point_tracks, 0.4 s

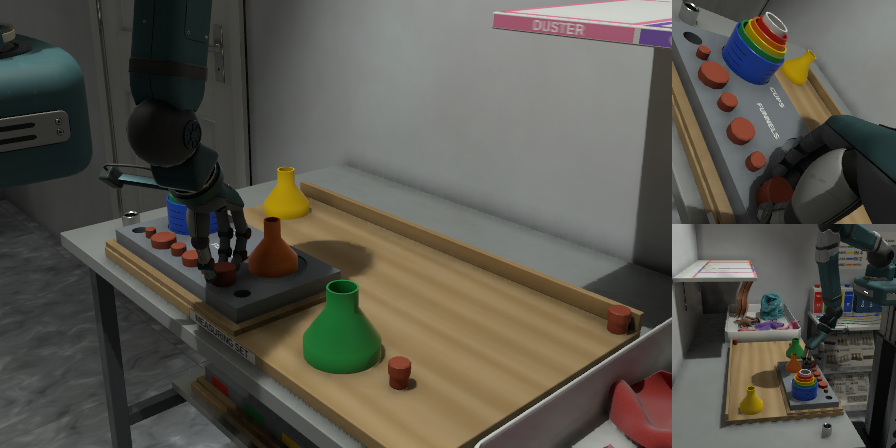R -152 54 960, 1 93 36, 38 -33 86, 26, tips 15 25 124, 21 65 125, 4 68 125. Base. Camera 477, 1 -93 -37
0: (212.4, 176.8, 0.917)
1: (209.3, 271.3, 0.940)
2: (227.7, 257.8, 0.980)
3: (0.015, 0.025, 0.124)
4: (0.021, 0.065, 0.125)
5: (0.004, 0.068, 0.125)
base: (0.000, 0.000, 0.000)

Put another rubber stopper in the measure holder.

0: (212.4, 180.7, 0.918)
1: (212.3, 272.7, 0.947)
2: (224.9, 263.5, 0.974)
3: (0.016, 0.036, 0.122)
4: (0.021, 0.058, 0.123)
5: (0.005, 0.064, 0.124)
